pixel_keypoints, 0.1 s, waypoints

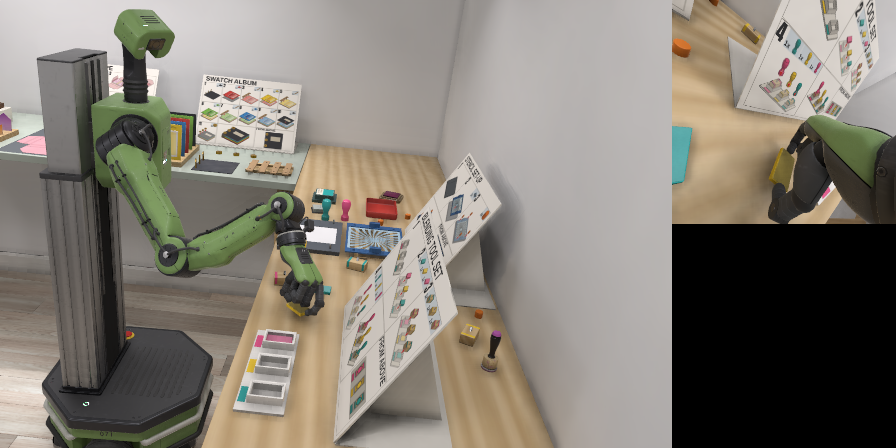R -82 186 1241, -27 94 22, 66 35 -66, 31, tips 16 15 110, 15 77 111, 6 44 65, -10 42 58. Base. Camera 675, 10 -92 -39

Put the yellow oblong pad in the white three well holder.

R475537490454607489468621492t500502500i500498500m500500500r500500500 B500500501
